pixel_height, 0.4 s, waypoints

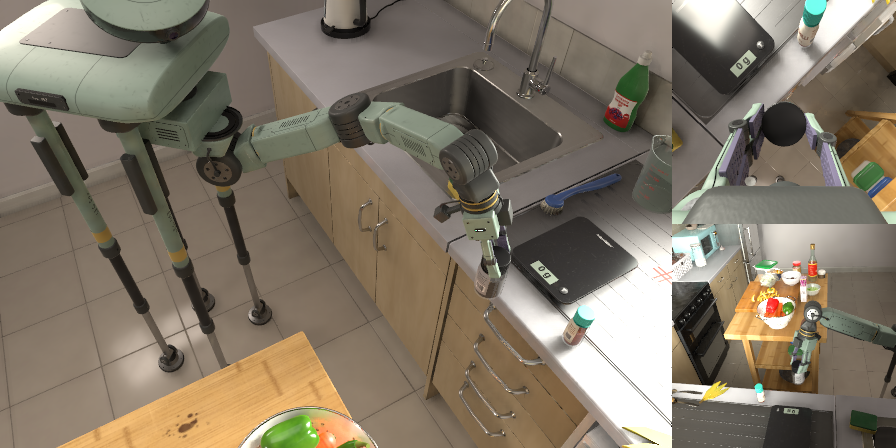R 273 783 618, 33 94 -10, -29 0 -96, 49. Camera 922, -3 74 67, 100 4 0

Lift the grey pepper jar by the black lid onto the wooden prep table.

R424286140500500501491
